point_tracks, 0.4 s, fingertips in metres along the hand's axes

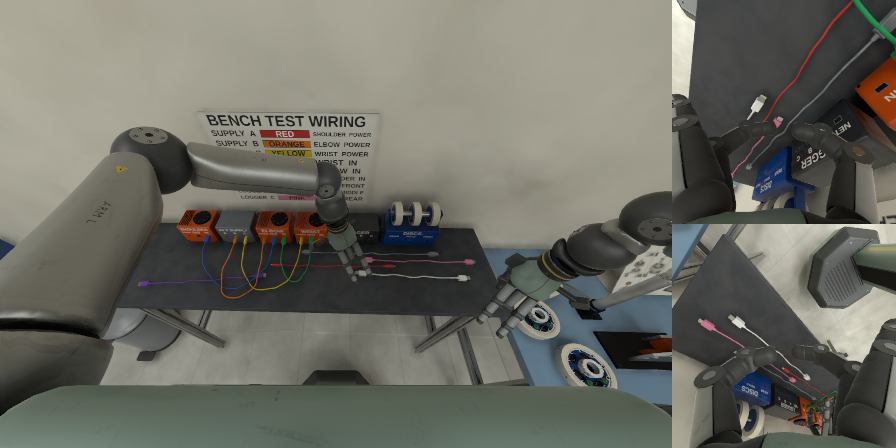R 399 171 557, -16 58 80, -59 59 -55, 15, tips 0 -17 129, 23 103 129, 0 15 130, -23 103 129. L 31 91 716, 18 59 78, -45 -66 60, 15, tips 0 17 129, 23 -101 131, 0 -15 130, -23 -103 129. Base. Head 0 51. Camera 708, 0 -63 -78
0: (538.4, 272.7, 0.461)
1: (496.9, 286.7, 0.567)
2: (494.0, 297.3, 0.548)
3 thumb: (0.000, -0.017, 0.129)
4 index: (0.023, 0.103, 0.129)
5 middle: (0.000, 0.015, 0.130)
6 ring: (-0.023, 0.103, 0.129)
10: (338.4, 230.1, 0.622)
11: (342.2, 247.5, 0.727)
12: (347.4, 255.5, 0.706)
13 thumb: (0.000, 0.017, 0.129)
14 index: (0.023, -0.101, 0.131)
15 middle: (0.000, -0.015, 0.130)
16 ring: (-0.023, -0.103, 0.129)
base: (0.000, 0.000, 0.000)
head: (0.002, 0.890)

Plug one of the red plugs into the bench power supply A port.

0: (538.3, 272.7, 0.461)
1: (496.8, 286.8, 0.567)
2: (494.0, 297.4, 0.548)
6 ring: (-0.023, 0.102, 0.130)
10: (366.4, 230.1, 0.631)
11: (367.8, 248.3, 0.733)
12: (370.7, 257.3, 0.710)
13 thumb: (0.000, 0.018, 0.129)
14 index: (0.023, -0.103, 0.129)
16 ring: (-0.023, -0.103, 0.128)
head: (0.003, 0.888)
